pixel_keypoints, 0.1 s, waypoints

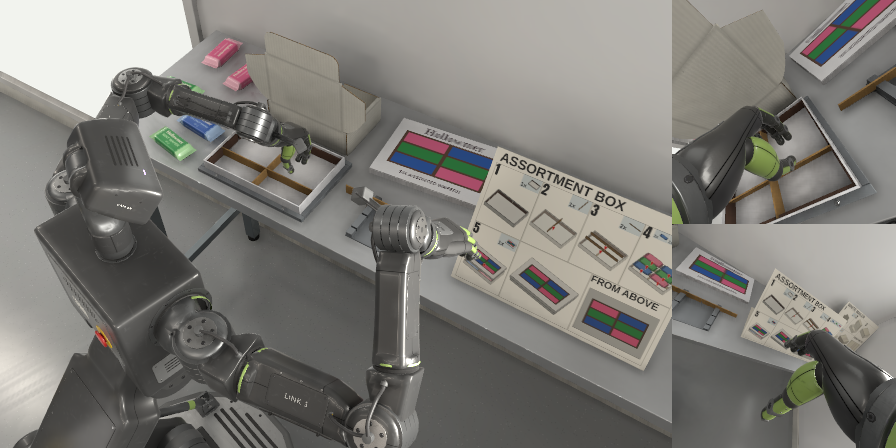R 165 69 1283, 3 64 76, 75 -52 41, 96, tips 15 -12 123, 21 106 124, 4 106 125, -13 107 122, -28 104 102. L -92 -141 1764, 3 65 76, -56 64 -53, 24, tips 15 -27 124, 23 -66 125, 6 -66 125, -10 -41 65, -21 -39 59. Base. Camera 1329, -3 -64 -76

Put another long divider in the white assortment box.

R601491499572588500620533499 L494363479489431479501411481t500500500i500499500m500500500r500500501l500500501 B500500500
